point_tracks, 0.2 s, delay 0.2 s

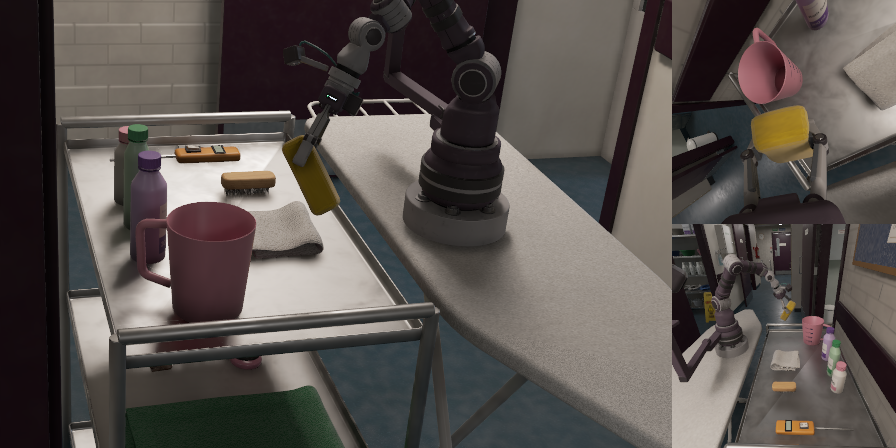R -44 -96 1566, -46 88 9, 8 -6 100, 48. Camera 1677, 9 -89 -44
0: (342.8, 77.9, 1.555)
1: (300.7, 154.7, 1.532)
2: (305.8, 154.6, 1.600)

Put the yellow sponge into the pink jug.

0: (315.4, 85.1, 1.539)
1: (264.7, 154.6, 1.501)
2: (247.9, 143.5, 1.559)
